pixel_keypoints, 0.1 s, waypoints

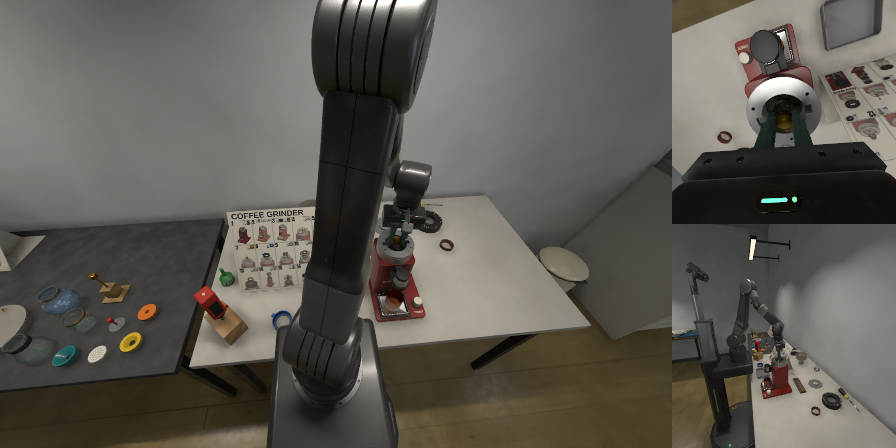R 185 47 734, 0 69 73, -99 -7 7, 21. Base. Camera 816, 0 -69 -73

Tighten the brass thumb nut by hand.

R567479500564522500554521499 B501501499
